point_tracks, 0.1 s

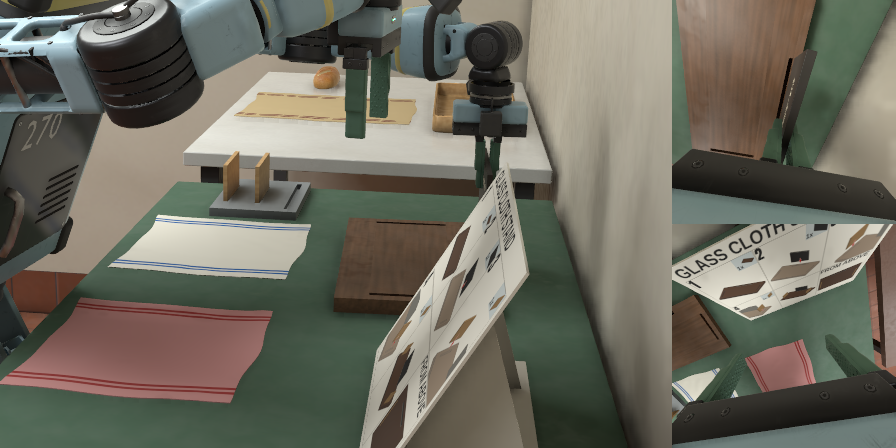R 35 -118 1229, -3 96 29, -24 27 -93, 110. L 233 -69 1737, -2 96 28, 100 4 -7, 8. Base. Camera 579, 3 -96 -29
0: (370.8, 4.6, 1.194)
1: (378.7, 105.1, 1.289)
2: (353.6, 126.6, 1.168)
10: (489.5, 102.2, 1.704)
11: (493.7, 179.1, 1.736)
12: (475.9, 178.4, 1.738)
base: (0.000, 0.000, 0.000)

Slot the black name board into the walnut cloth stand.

0: (370.4, 4.0, 1.195)
1: (378.3, 104.5, 1.290)
2: (353.2, 126.0, 1.168)
10: (489.9, 119.3, 1.709)
11: (492.4, 195.6, 1.742)
12: (479.3, 195.2, 1.743)
